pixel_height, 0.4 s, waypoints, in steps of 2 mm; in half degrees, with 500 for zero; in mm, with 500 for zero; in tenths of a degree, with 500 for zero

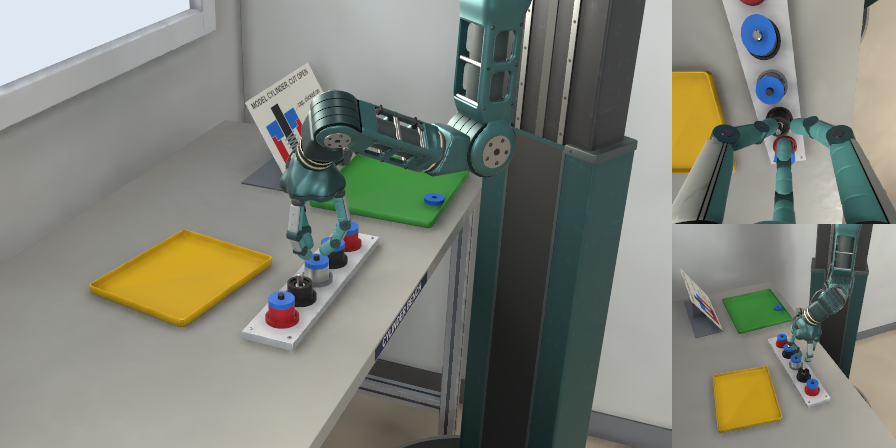R -31 656 1240, 0 100 0, 47 0 -88, 19, tips 0 -18 152, 15 9 152, -15 9 152. Base. Camera 1576, 0 45 90, 100 -1 0

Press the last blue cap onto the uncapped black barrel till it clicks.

R345219462501529500489t500502501i500500501m501500501 B500500500
